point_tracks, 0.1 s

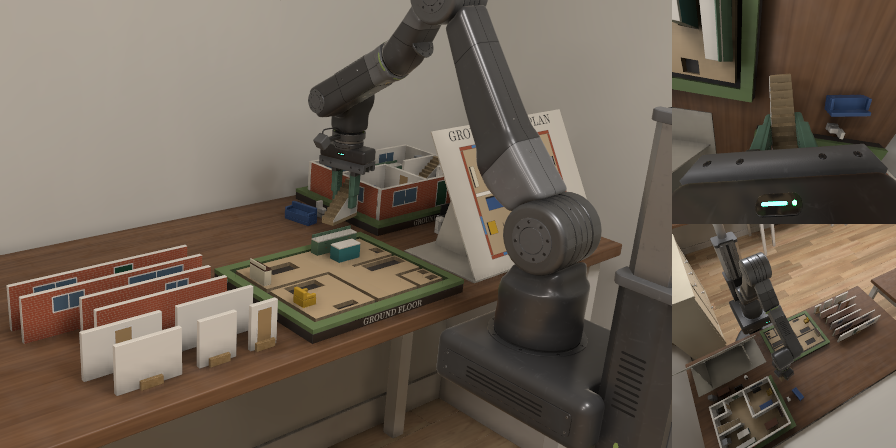R 18 -51 1814, -6 93 35, -82 -25 51, 29. Base. Camera 1460, 6 -94 -35
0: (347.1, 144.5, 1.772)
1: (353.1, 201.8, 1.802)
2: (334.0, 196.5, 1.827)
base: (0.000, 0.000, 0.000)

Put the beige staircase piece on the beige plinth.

0: (356.5, 131.1, 1.725)
1: (360.3, 189.7, 1.757)
2: (345.2, 185.4, 1.778)
